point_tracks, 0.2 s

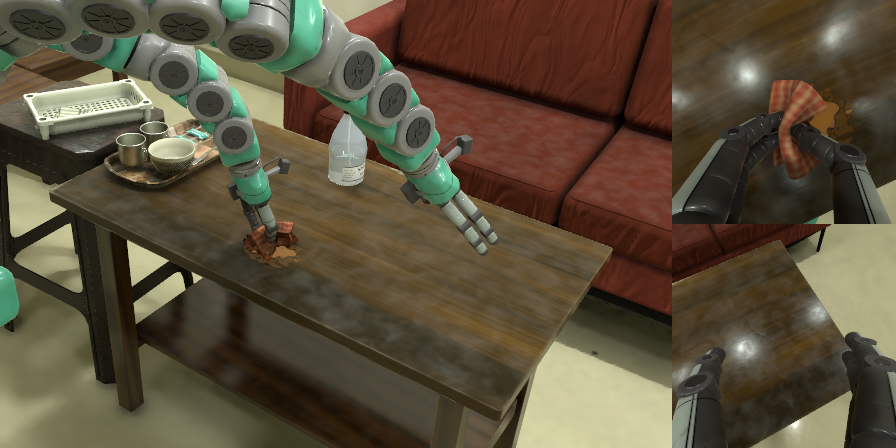R 189 -8 1248, 44 54 71, 53 49 -70, 126, tips 0 -75 146, 12 74 146, -12 74 147. L -133 16 1508, 20 78 60, 48 45 -75, 0, tips 0 14 145, 12 -4 147, -12 -2 145. Camera 859, 6 -84 -54
0: (426.8, 173.2, 1.162)
1: (426.0, 196.5, 1.299)
2: (484.4, 241.0, 1.197)
3: (0.000, -0.075, 0.146)
4: (0.012, 0.074, 0.146)
5: (-0.012, 0.074, 0.147)
10: (249.2, 180.5, 1.437)
11: (268.0, 233.7, 1.501)
12: (263.6, 228.9, 1.516)
13: (0.000, 0.014, 0.145)
14: (0.012, -0.004, 0.147)
15: (-0.012, -0.002, 0.145)

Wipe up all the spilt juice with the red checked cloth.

0: (426.8, 173.1, 1.162)
1: (426.1, 196.5, 1.299)
2: (484.5, 240.9, 1.197)
3: (0.000, -0.076, 0.146)
5: (-0.012, 0.074, 0.146)
10: (241.0, 184.3, 1.423)
11: (259.8, 237.9, 1.487)
12: (255.5, 233.0, 1.502)
13: (0.000, -0.014, 0.129)
14: (0.012, 0.020, 0.133)
15: (-0.012, 0.019, 0.134)
